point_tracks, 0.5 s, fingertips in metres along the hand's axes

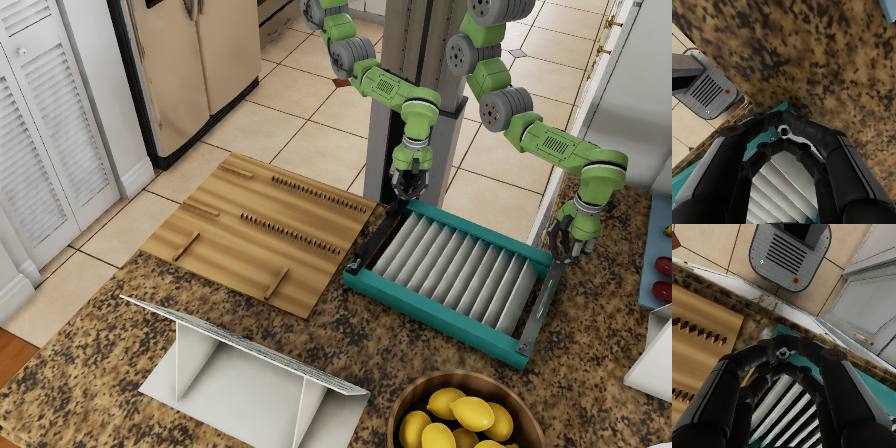R 179 -84 1438, -3 69 72, 100 -1 5, 0, tips 18 -4 145, 18 5 146, -18 5 146, -18 -4 146. L 524 68 1307, -3 70 72, 39 67 -63, 0, tips 19 3 146, 18 -6 146, -18 -4 146, -18 5 146. Base. Camera 1053, 3 -69 -72
0: (412.1, 152.6, 1.351)
1: (402.0, 189.6, 1.438)
2: (409.9, 189.6, 1.439)
3 thumb: (0.018, -0.004, 0.145)
4 index: (0.018, 0.005, 0.146)
5 middle: (-0.018, 0.005, 0.146)
6 ring: (-0.018, -0.004, 0.146)
10: (580.7, 216.0, 1.221)
11: (565.6, 255.8, 1.301)
12: (560.0, 249.7, 1.313)
13 thumb: (0.019, 0.003, 0.146)
14 index: (0.018, -0.006, 0.146)
15 middle: (-0.018, -0.004, 0.146)
16 ring: (-0.018, 0.005, 0.146)
base: (0.000, 0.000, 0.000)

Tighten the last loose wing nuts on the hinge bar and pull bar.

0: (412.2, 150.2, 1.347)
1: (402.2, 186.8, 1.435)
2: (410.1, 188.3, 1.432)
3 thumb: (0.018, 0.026, 0.123)
4 index: (0.018, -0.039, 0.109)
5 middle: (-0.018, -0.039, 0.108)
6 ring: (-0.018, 0.039, 0.109)
10: (582.3, 213.8, 1.216)
11: (565.8, 254.2, 1.295)
12: (562.3, 247.6, 1.309)
13 thumb: (0.019, -0.028, 0.122)
14 index: (0.018, 0.037, 0.110)
15 middle: (-0.018, 0.038, 0.109)
16 ring: (-0.018, -0.039, 0.108)
